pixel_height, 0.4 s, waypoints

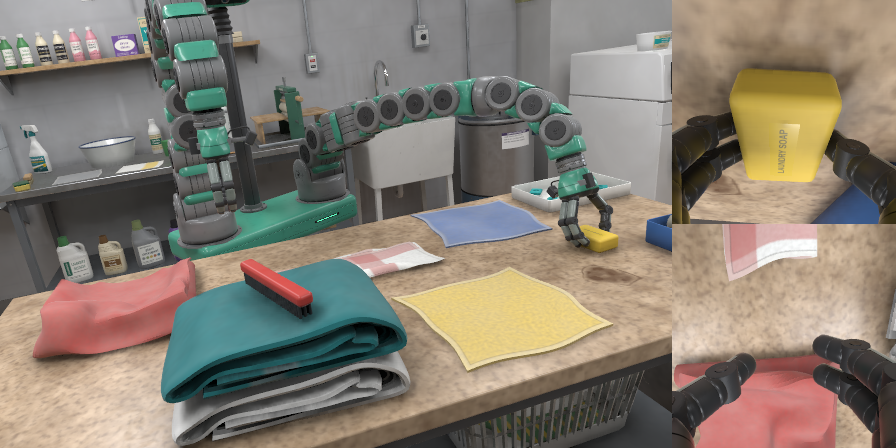R -252 262 967, 0 100 -2, 26 -2 -97, 40, tips 0 -29 145, 12 28 147, -12 28 147. L 506 451 1032, 15 91 -39, 93 1 38, 51, tips 0 33 145, 12 -34 146, -12 -34 147. Camera 474, -4 33 94, 99 12 0

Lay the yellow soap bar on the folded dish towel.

R224200212500500500501t500500500i500501500m500500501 L573211083500500499485t500483496i500514497m500515497
